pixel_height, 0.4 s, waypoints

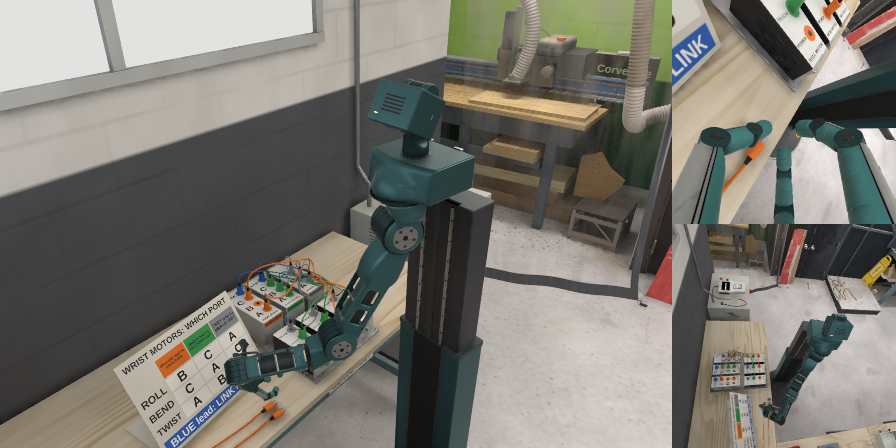R -210 1130 1108, 51 72 47, 83 -25 -51, 32, tips 0 -24 152, 20 12 152, -21 12 153. Base. Camera 1252, -1 48 88, 100 2 0

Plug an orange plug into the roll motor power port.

R272391112501484488499t500501500i499500499m500500500 B500500500
